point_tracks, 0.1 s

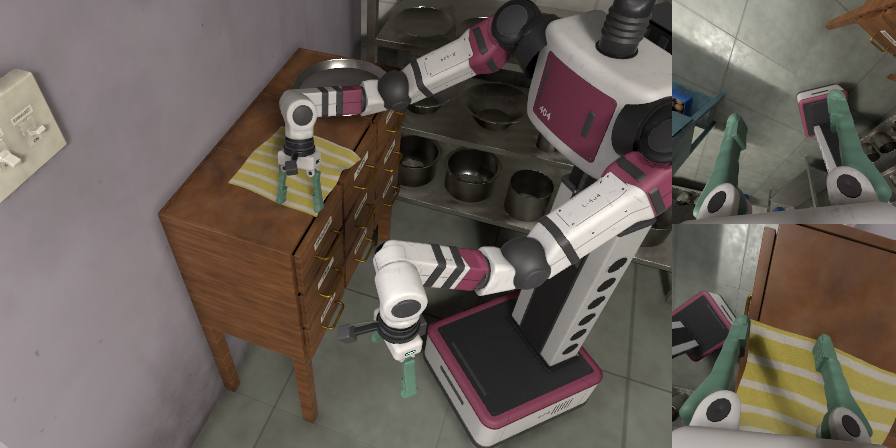R -83 -52 1268, -2 88 47, -92 -20 34, 80. L 101 241 969, 3 67 74, -38 -68 63, 100. Camera 1818, -3 -67 -74
0: (298.5, 150.5, 1.213)
1: (318.6, 204.4, 1.251)
2: (279.6, 196.1, 1.286)
10: (396.9, 324.1, 0.881)
11: (378.3, 333.5, 1.007)
12: (409.2, 390.8, 0.932)

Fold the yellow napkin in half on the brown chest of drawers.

0: (297.0, 147.3, 1.205)
1: (317.4, 201.7, 1.244)
2: (278.1, 193.4, 1.278)
10: (396.3, 324.2, 0.881)
11: (377.9, 333.6, 1.007)
12: (408.7, 390.9, 0.932)
